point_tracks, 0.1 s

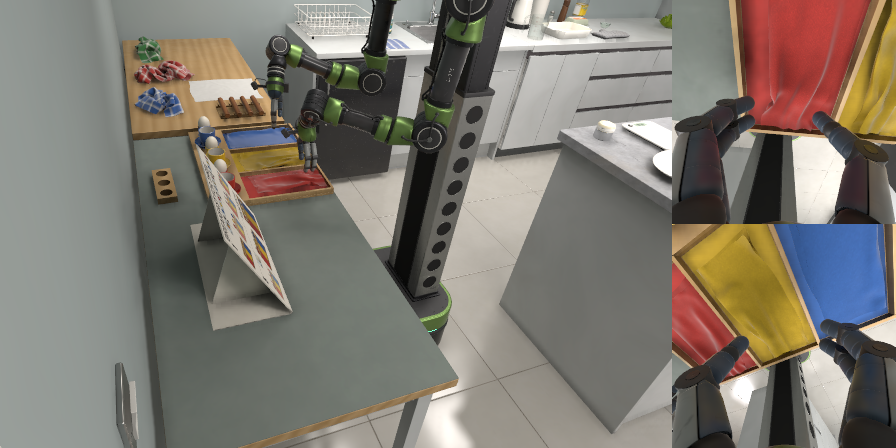R -217 -378 1709, -8 80 60, 0 -60 80, 79, tips 0 -49 146, 12 47 147, -12 47 147. L -103 -208 1592, -7 81 58, -36 -57 74, 64, tips 0 41 146, 12 -40 147, -12 -40 147. Base. Camera 1685, 8 -80 -60
0: (274.5, 84.9, 1.638)
1: (273.0, 123.4, 1.670)
2: (275.8, 111.7, 1.749)
3: (0.000, -0.049, 0.146)
4: (0.012, 0.047, 0.147)
5: (-0.012, 0.047, 0.147)
10: (305.5, 127.4, 1.522)
11: (300.4, 154.8, 1.623)
12: (308.3, 166.6, 1.561)
13: (0.000, 0.041, 0.146)
14: (0.012, -0.040, 0.147)
15: (-0.012, -0.040, 0.147)
base: (0.000, 0.000, 0.000)

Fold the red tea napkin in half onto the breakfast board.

0: (274.4, 84.9, 1.638)
1: (272.9, 123.4, 1.670)
2: (275.7, 111.7, 1.749)
5: (-0.012, 0.048, 0.147)
10: (309.3, 129.0, 1.543)
11: (304.7, 156.0, 1.644)
12: (311.0, 167.3, 1.585)
13: (0.000, 0.037, 0.146)
14: (0.012, -0.037, 0.147)
15: (-0.012, -0.037, 0.147)
base: (0.000, 0.000, -0.001)
